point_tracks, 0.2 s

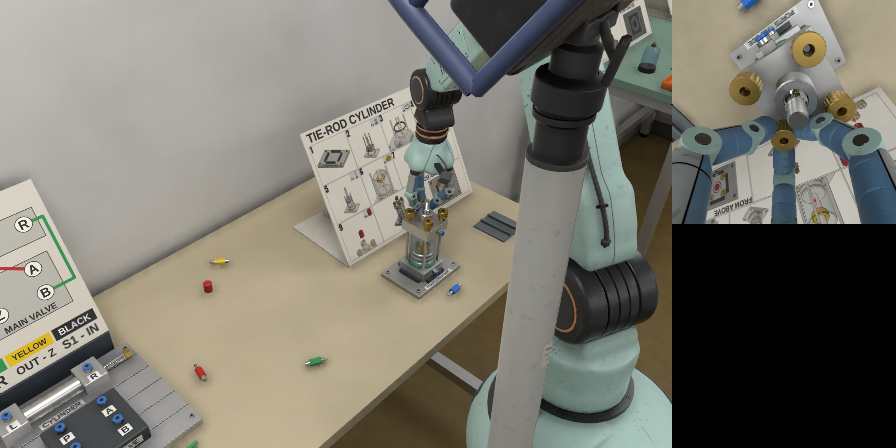R 179 -45 1302, 0 79 61, -95 -18 24, 13, tips 0 -15 146, 13 7 147, -12 7 146. Base. Camera 916, 0 -79 -61
0: (428.7, 149.4, 1.229)
1: (431.8, 202.0, 1.298)
2: (415.5, 199.1, 1.306)
3: (0.000, -0.015, 0.146)
4: (0.013, 0.007, 0.147)
5: (-0.012, 0.007, 0.146)
base: (0.000, 0.000, 0.000)

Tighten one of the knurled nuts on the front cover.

0: (428.6, 150.7, 1.231)
1: (428.4, 202.7, 1.301)
2: (418.7, 200.8, 1.307)
3: (0.000, 0.001, 0.138)
4: (-0.007, -0.004, 0.134)
5: (0.006, -0.004, 0.134)
